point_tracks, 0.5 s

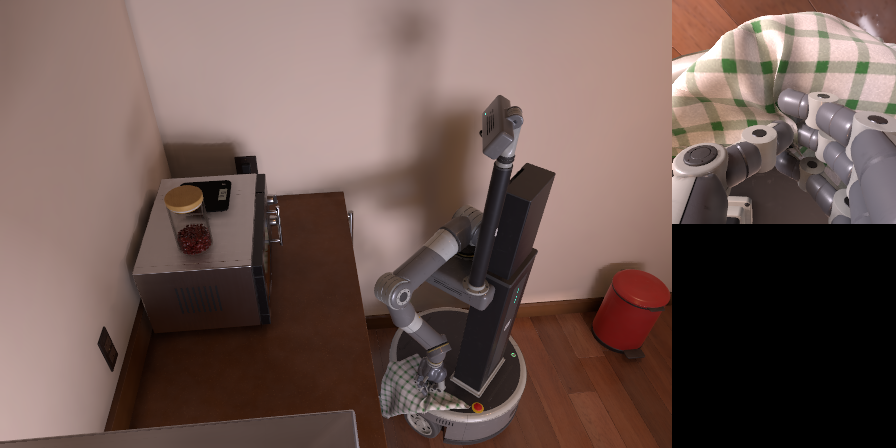R 389 679 2106, 1 77 63, -77 -40 50, 0, tips 0 -4 172, 30 4 174, 0 18 179, -30 3 174. Camera 2166, -1 -77 -64
0: (431.8, 369.4, 2.030)
1: (430.7, 387.9, 2.101)
2: (426.5, 385.2, 2.111)
3: (0.000, -0.004, 0.172)
4: (0.030, 0.004, 0.174)
5: (0.000, 0.018, 0.179)
6: (-0.030, 0.003, 0.174)

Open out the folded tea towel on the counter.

0: (433.0, 363.6, 2.006)
1: (431.8, 382.4, 2.077)
2: (427.6, 379.7, 2.087)
3: (0.000, 0.008, 0.166)
4: (0.030, 0.001, 0.174)
5: (0.000, 0.002, 0.174)
6: (-0.030, 0.002, 0.174)
